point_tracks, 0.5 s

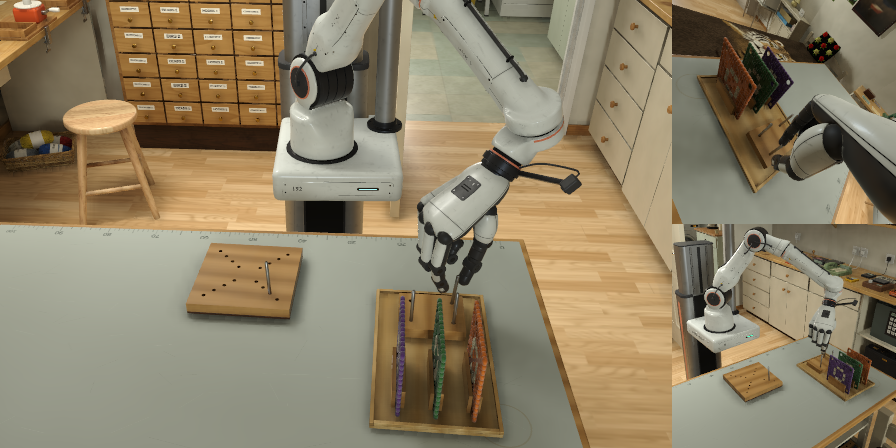R 198 92 1103, -1 83 56, -89 25 -37, 8, tips 21 45 177, 22 88 178, 9 62 106, -14 57 94, -31 56 84. Base. Camera 772, 1 -83 -56
0: (461.1, 218.7, 1.036)
1: (459.8, 275.7, 1.108)
2: (446.0, 280.3, 1.098)
3: (0.021, 0.045, 0.177)
4: (0.022, 0.088, 0.178)
5: (0.009, 0.062, 0.106)
6: (-0.014, 0.057, 0.094)
7: (-0.031, 0.056, 0.084)
base: (0.000, 0.000, 0.000)

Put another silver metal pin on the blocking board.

0: (464.3, 220.8, 1.031)
1: (462.8, 277.9, 1.104)
2: (448.9, 282.6, 1.093)
5: (0.008, 0.062, 0.105)
6: (-0.014, 0.057, 0.093)
7: (-0.030, 0.056, 0.084)
